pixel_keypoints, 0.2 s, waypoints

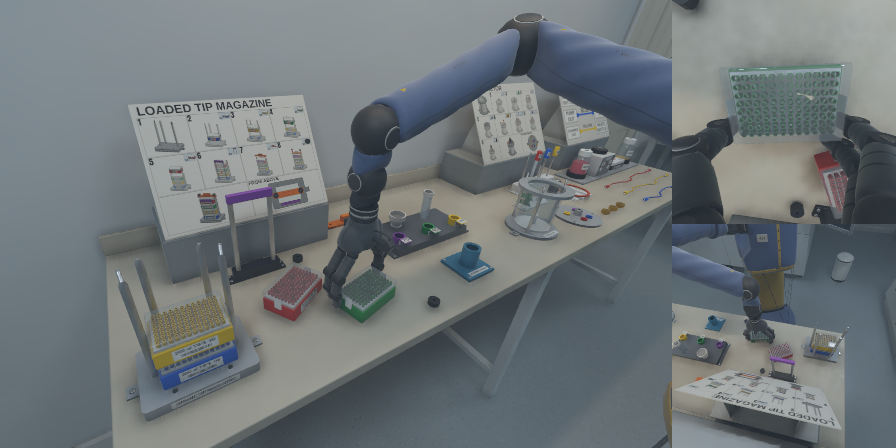R 48 137 778, -5 86 51, -76 30 -58, 112, tips 0 -67 178, 15 72 179, -15 62 180. Base. Camera 542, 4 -86 -50

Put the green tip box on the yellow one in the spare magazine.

R524522499535572492502601507t500516500i500478500m500491499 B500500500
